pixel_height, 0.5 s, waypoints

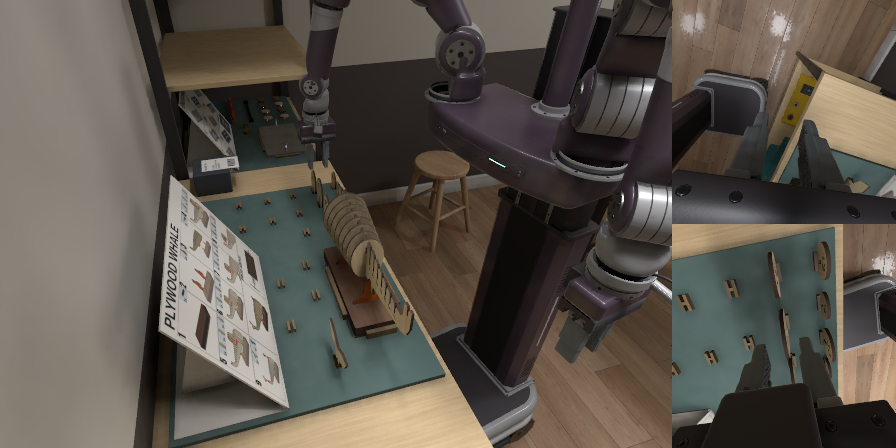R -57 562 1053, 0 100 -1, 96 0 28, 32. L 330 479 365, -1 100 0, -90 -1 -44, 32. Base. Camera 708, -1 59 80, 100 1 0

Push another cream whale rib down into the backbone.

R316166131501501500500 L577343229 B500500500
